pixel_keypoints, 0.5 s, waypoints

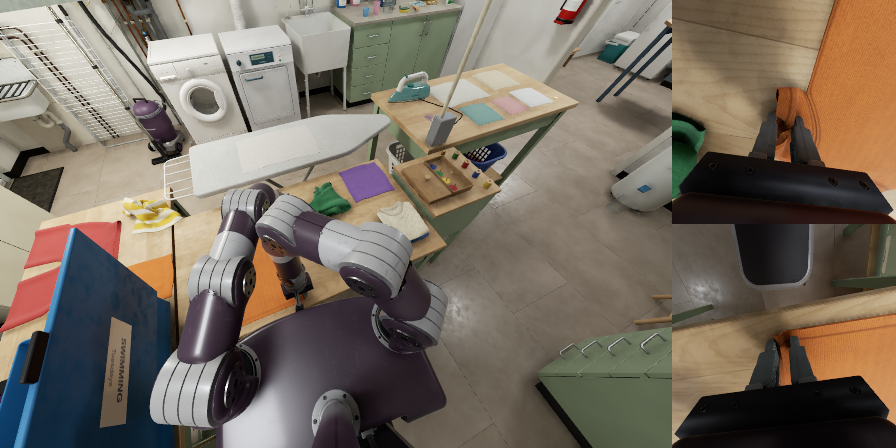R -129 257 820, -1 55 83, -91 34 -23, 19. L -190 48 958, 0 55 83, -92 33 -22, 22. Base. Camera 1640, 0 -55 -83

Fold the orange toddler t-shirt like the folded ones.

R460587502468601500461605503 L450492502451518503459514500
